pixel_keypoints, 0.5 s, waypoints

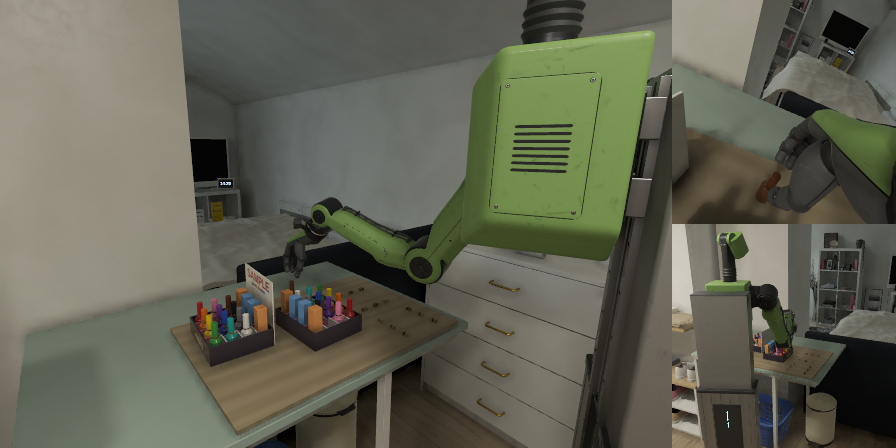R -123 135 1053, -18 97 15, -52 -22 83, 31, tips 14 24 125, 24 70 126, 6 70 126, -10 40 66. Base. Camera 1310, 0 -98 -22

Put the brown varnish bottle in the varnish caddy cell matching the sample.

R462510518459573511451563519t500500500m500500500r500499499 B500500500
